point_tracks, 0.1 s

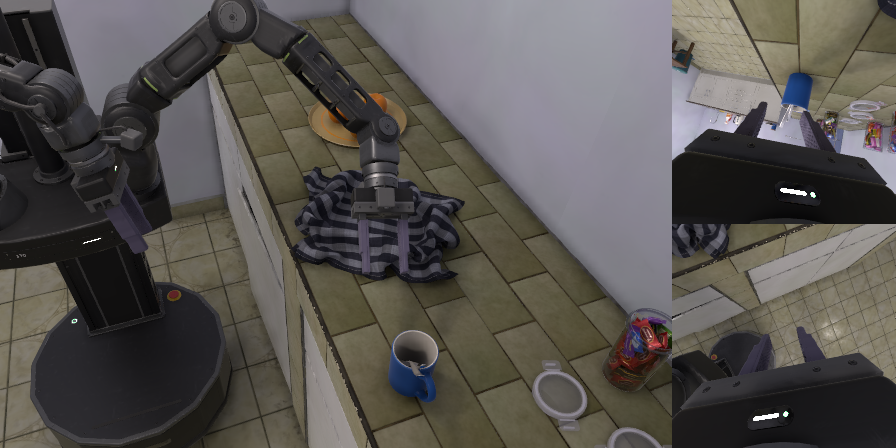R -335 20 921, 27 77 57, 16 55 -82, 44. L 89 77 977, 3 97 -25, 99 0 11, 58. Camera 879, 2 -72 -70
0: (103.1, 177.3, 0.852)
1: (142.0, 224.4, 0.947)
2: (137.0, 245.8, 0.895)
10: (380.8, 202.3, 1.007)
11: (405.0, 265.4, 0.981)
12: (363.0, 265.8, 0.973)

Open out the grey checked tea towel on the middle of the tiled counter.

0: (112.7, 177.4, 0.866)
1: (150.2, 224.9, 0.960)
2: (150.8, 243.2, 0.906)
10: (371.5, 184.8, 1.032)
11: (393.0, 247.1, 1.020)
12: (352.6, 247.1, 1.010)
